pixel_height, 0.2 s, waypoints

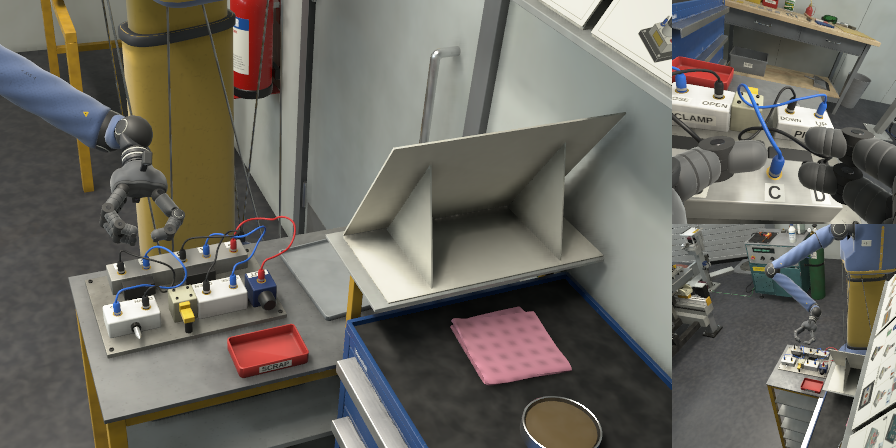R -305 1013 1369, 22 36 -91, -94 -18 -30, 26, tips 0 -24 159, 15 25 161, -15 23 160. Base. Camera 1116, 4 57 82, 100 -6 0

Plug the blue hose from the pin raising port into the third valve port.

R142218133500500500523t500486504i500514506m500516507 B500500500
